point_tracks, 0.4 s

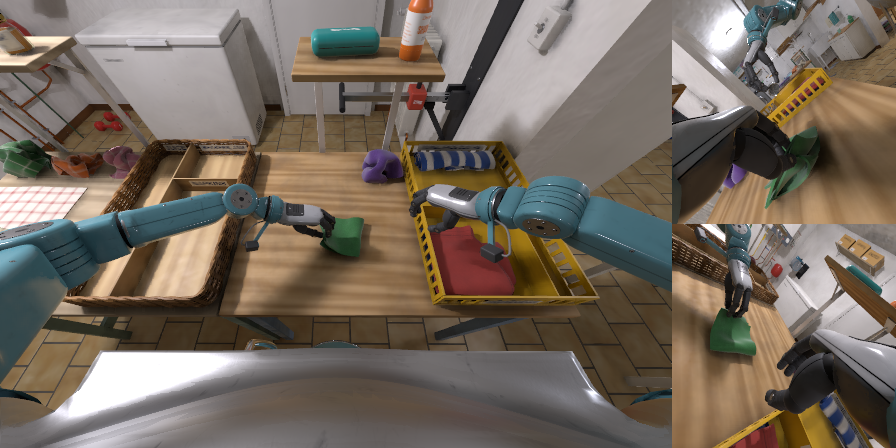R 203 -10 515, -11 42 90, -63 -73 26, 35, tips 15 22 124, 21 72 125, 4 72 125. L -35 26 598, 38 46 80, -92 29 27, 3, tips 16 -41 122, 21 -58 125, 4 -59 125. Base. Head 0 57. Camera 581, 0 -54 -84
0: (454.3, 189.9, 0.407)
1: (432.1, 227.5, 0.508)
2: (414.8, 210.2, 0.522)
3: (0.015, 0.022, 0.124)
4: (0.021, 0.072, 0.125)
5: (0.004, 0.072, 0.125)
10: (299.2, 209.7, 0.502)
11: (318.1, 233.9, 0.601)
12: (325.8, 231.5, 0.595)
13: (0.016, -0.041, 0.122)
14: (0.021, -0.058, 0.125)
15: (0.004, -0.059, 0.125)
base: (0.000, 0.000, 0.000)
head: (0.001, 1.000)

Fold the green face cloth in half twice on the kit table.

0: (454.4, 189.8, 0.407)
1: (432.1, 227.4, 0.508)
2: (414.9, 210.1, 0.522)
3: (0.015, 0.023, 0.124)
5: (0.004, 0.071, 0.125)
10: (309.6, 196.7, 0.471)
11: (324.9, 225.2, 0.571)
12: (332.4, 223.3, 0.567)
13: (0.017, -0.053, 0.118)
14: (0.021, -0.048, 0.121)
15: (0.004, -0.054, 0.123)
